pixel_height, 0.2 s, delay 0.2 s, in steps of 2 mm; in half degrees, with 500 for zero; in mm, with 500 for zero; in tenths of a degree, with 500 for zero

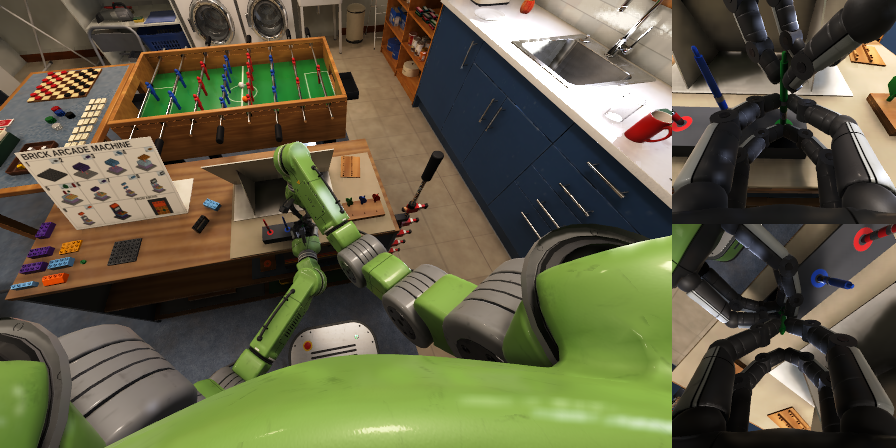R -110 668 422, 0 100 0, -87 0 50, 0, tips 17 -9 146, 18 8 146, -18 5 146, -18 -5 145. L -116 719 400, -17 35 92, 98 0 19, 1, tips 18 8 146, 18 -9 146, -18 -5 145, -18 5 145. Base. Camera 1550, 0 87 49, 100 0 0

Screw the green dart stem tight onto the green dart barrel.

R305213441500548500501t501515493i500479488m500479488r500521488 L303225416500500500499t500480489i500529483m500525485r500475484 B500500500
